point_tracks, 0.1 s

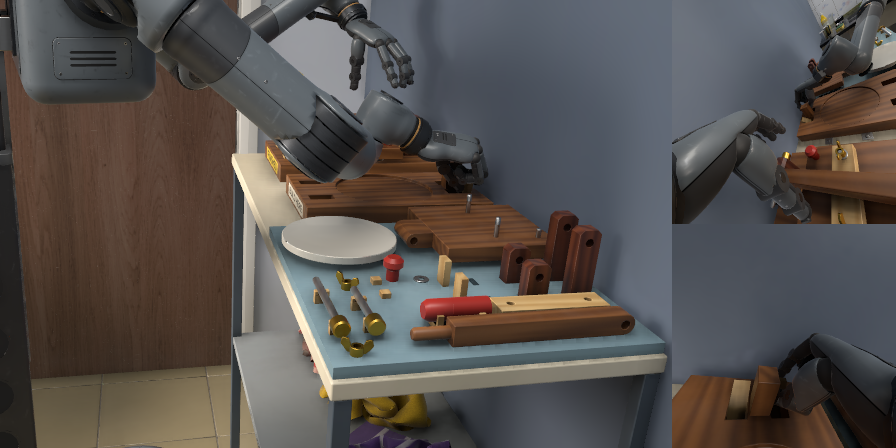R 237 -74 1387, 33 71 62, 94 -19 -27, 5, tips 17 31 124, 25 62 125, 6 44 75, -13 40 67. L 82 -290 1580, 10 97 21, -74 -7 67, 96, tips 17 13 122, 29 -106 123, 6 -107 125, -18 -107 121. Base. Camera 1246, 6 -94 -34
0: (451.4, 128.9, 1.312)
1: (459.9, 183.1, 1.390)
2: (473.8, 180.1, 1.383)
3: (0.017, 0.031, 0.124)
4: (0.025, 0.062, 0.125)
5: (0.006, 0.044, 0.075)
6: (-0.013, 0.040, 0.067)
10: (369.5, 21.5, 1.555)
11: (353.6, 83.2, 1.619)
12: (397.3, 80.1, 1.541)
13: (0.017, 0.013, 0.122)
14: (0.029, -0.106, 0.123)
15: (0.006, -0.107, 0.125)
16: (-0.018, -0.107, 0.121)
base: (0.000, 0.000, 0.000)

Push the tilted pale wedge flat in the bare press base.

0: (452.6, 119.6, 1.304)
1: (461.0, 174.6, 1.382)
2: (475.0, 171.6, 1.375)
6: (-0.013, 0.040, 0.066)
